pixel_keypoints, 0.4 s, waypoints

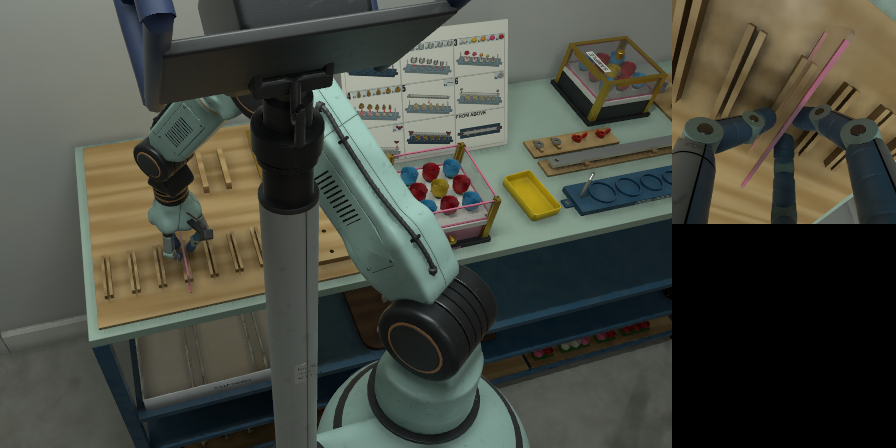R -301 46 1222, -8 65 76, -95 18 -25, 16, tips 0 -16 146, 14 8 147, -14 8 147. Base. Camera 1030, 7 -65 -75

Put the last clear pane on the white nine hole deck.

R338472500351532498340535502t500506500i492496500m507497500 B500500500
